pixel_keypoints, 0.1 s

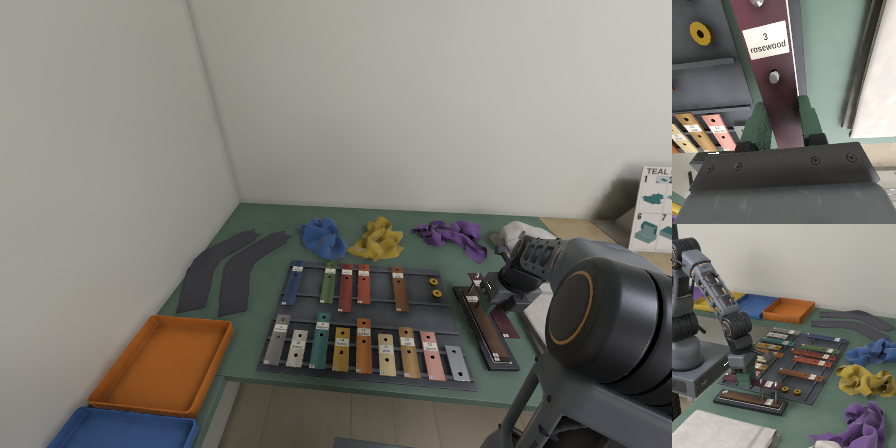R 392 200 623, 0 72 69, 100 1 -1, 35. Base. Camera 628, 0 -80 -60

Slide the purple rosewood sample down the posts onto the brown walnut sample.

R680580502646621504665621504 B500500500
